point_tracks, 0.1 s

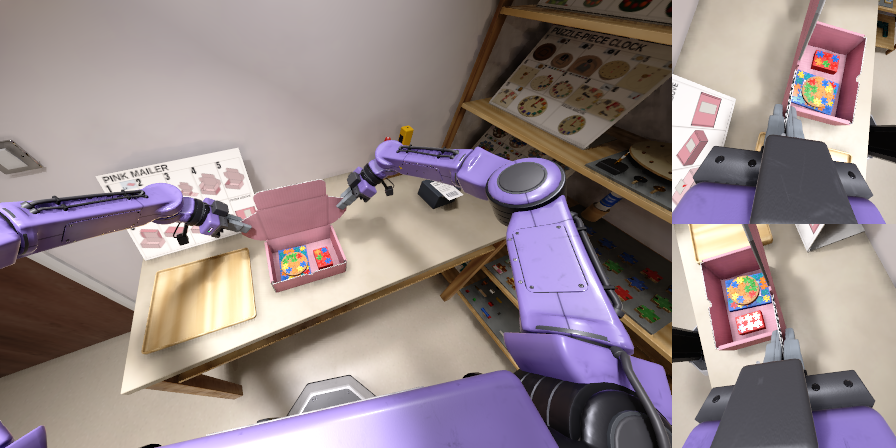R 17 -67 733, -64 56 52, -20 -78 59, 7. L -273 7 672, 58 26 78, 42 73 -55, 6. Base. Camera 692, 0 -64 -77
0: (366.5, 178.3, 0.670)
1: (341.1, 205.7, 0.725)
2: (339.4, 199.7, 0.741)
10: (202.5, 214.0, 0.579)
11: (244.8, 228.7, 0.665)
12: (243.1, 222.2, 0.679)
base: (0.000, 0.000, 0.000)

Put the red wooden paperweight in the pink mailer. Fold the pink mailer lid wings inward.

0: (367.7, 181.6, 0.663)
1: (341.1, 207.0, 0.723)
2: (340.2, 201.4, 0.738)
10: (203.7, 217.2, 0.572)
11: (245.9, 229.5, 0.663)
12: (243.5, 223.8, 0.676)
